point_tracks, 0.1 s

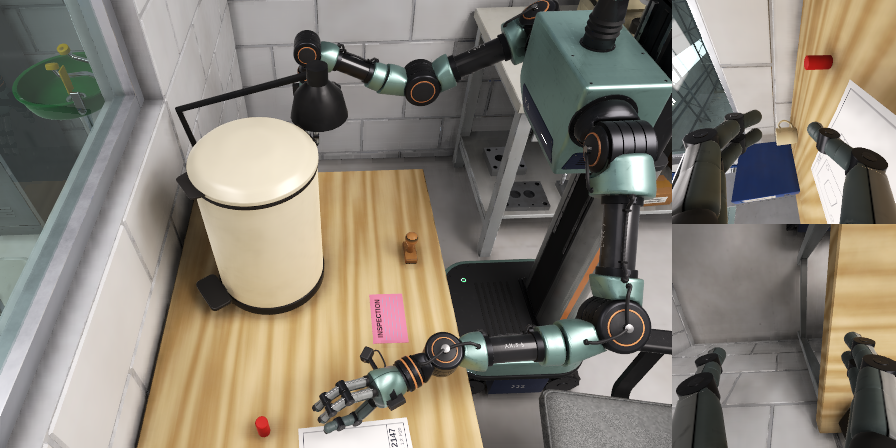R -68 -284 1468, 2 68 74, 3 73 -68, 126, tips 0 -75 146, 12 74 147, -12 74 147. L -14 339 894, -89 43 -19, 17 68 71, 50, tips 0 35 145, 12 -32 147, -12 -32 147. Camera 985, -2 -68 -73
0: (308.9, 87.0, 1.380)
1: (311.4, 108.7, 1.518)
2: (311.2, 139.5, 1.419)
3: (0.000, -0.075, 0.146)
4: (0.012, 0.074, 0.147)
5: (-0.012, 0.074, 0.147)
10: (386.9, 384.0, 0.916)
11: (330.9, 425.3, 0.919)
12: (323.4, 409.0, 0.869)
13: (0.000, 0.035, 0.145)
14: (0.012, -0.032, 0.147)
15: (-0.012, -0.032, 0.147)

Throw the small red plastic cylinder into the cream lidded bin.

0: (308.9, 87.0, 1.380)
1: (311.4, 108.8, 1.518)
2: (311.2, 139.6, 1.419)
10: (383.8, 377.6, 0.923)
11: (329.9, 420.9, 0.925)
12: (324.7, 410.6, 0.867)
13: (0.000, 0.034, 0.145)
14: (0.012, -0.033, 0.147)
15: (-0.012, -0.033, 0.147)
